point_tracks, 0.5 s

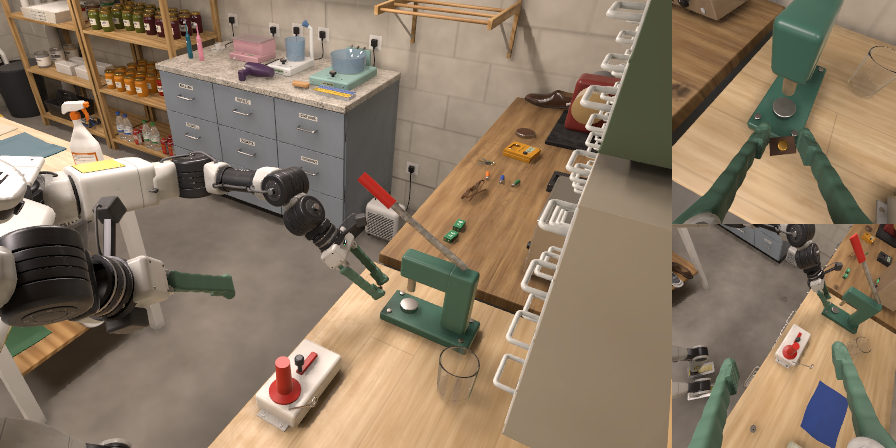R -215 108 682, 20 24 95, 94 -33 -11, 124. L 103 148 1181, 70 67 24, -25 55 -80, 36. Camera 873, 0 -82 -57
0: (128.2, 291.3, 0.568)
1: (133.6, 316.9, 0.690)
2: (227.4, 284.6, 0.674)
10: (342.8, 252.0, 1.153)
11: (375.6, 292.5, 1.159)
12: (379.9, 277.3, 1.203)

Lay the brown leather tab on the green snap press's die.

0: (128.4, 291.6, 0.568)
1: (133.8, 317.1, 0.690)
2: (227.6, 284.9, 0.674)
10: (348.3, 253.8, 1.155)
11: (381.4, 293.5, 1.162)
12: (385.1, 279.2, 1.204)
